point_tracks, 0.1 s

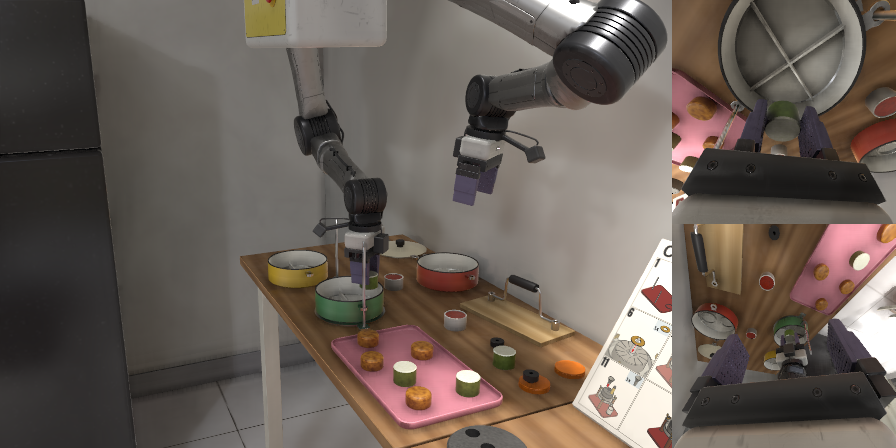R 255 -60 1142, -11 93 34, -52 24 -82, 94. L 63 108 1329, 2 96 27, 45 -25 86, 39. Base. Camera 562, -1 -96 -27
0: (485.6, 125.8, 1.102)
1: (483.2, 184.4, 1.189)
2: (462.4, 196.4, 1.095)
10: (364.1, 219.7, 1.297)
11: (369.8, 269.3, 1.355)
12: (358.5, 278.1, 1.304)
base: (0.000, 0.000, 0.000)

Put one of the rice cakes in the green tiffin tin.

0: (485.6, 125.7, 1.102)
1: (483.2, 184.3, 1.189)
2: (462.4, 196.3, 1.095)
10: (364.2, 220.2, 1.297)
11: (369.6, 270.0, 1.353)
12: (358.9, 278.3, 1.306)
